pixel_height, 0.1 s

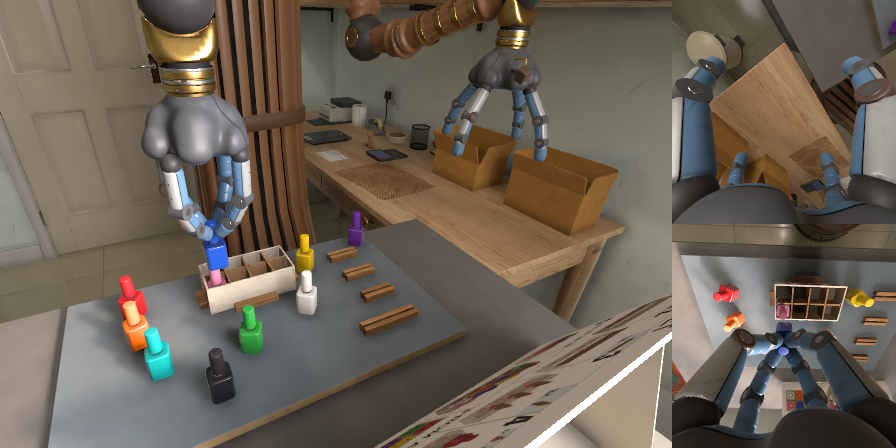R -172 265 469, 0 100 -1, 96 0 -27, 11, tips 0 -16 178, 14 0 179, 0 15 178, -16 0 178. L 335 227 793, 0 100 -1, -79 -1 -61, 195, tips 0 110 179, 110 0 179, 0 -110 179, -110 0 179. Camera 445, 1 49 87, 100 -2 0

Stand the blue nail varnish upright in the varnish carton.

R225218175500503500489t500508496i485501492m500486492r513500493 L489138218
